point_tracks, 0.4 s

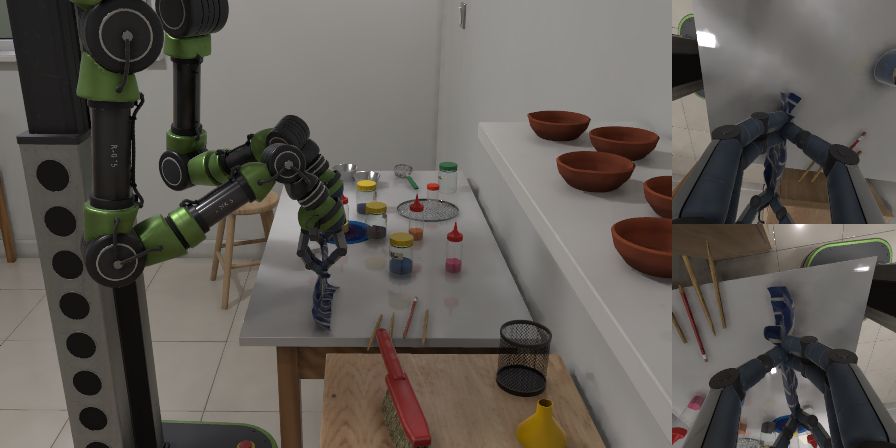R -28 83 1421, 1 87 49, -100 -3 7, 0, tips 0 -5 143, 12 6 144, -12 6 145. L -28 28 1553, 1 95 31, 100 -3 5, 0, tips 0 5 142, 12 -5 144, -12 -6 144. Base. Camera 728, -1 -93 -37
0: (320.1, 211.9, 1.362)
1: (326.1, 264.3, 1.420)
2: (316.2, 263.9, 1.422)
3: (0.000, -0.005, 0.143)
4: (0.012, 0.006, 0.144)
5: (-0.012, 0.006, 0.145)
10: (321.4, 183.2, 1.517)
11: (326.9, 235.7, 1.554)
12: (317.8, 236.0, 1.553)
13: (0.000, 0.005, 0.142)
14: (0.012, -0.005, 0.144)
15: (-0.012, -0.006, 0.144)
base: (0.000, 0.000, 0.000)

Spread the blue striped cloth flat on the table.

0: (293.3, 234.6, 1.385)
1: (300.2, 286.5, 1.439)
2: (290.5, 286.3, 1.440)
3: (0.000, 0.011, 0.133)
4: (0.012, -0.006, 0.138)
5: (-0.012, -0.007, 0.138)
10: (296.7, 205.6, 1.532)
11: (302.9, 256.5, 1.572)
12: (294.0, 256.8, 1.572)
13: (0.000, -0.010, 0.134)
14: (0.012, 0.006, 0.138)
15: (-0.012, 0.006, 0.138)
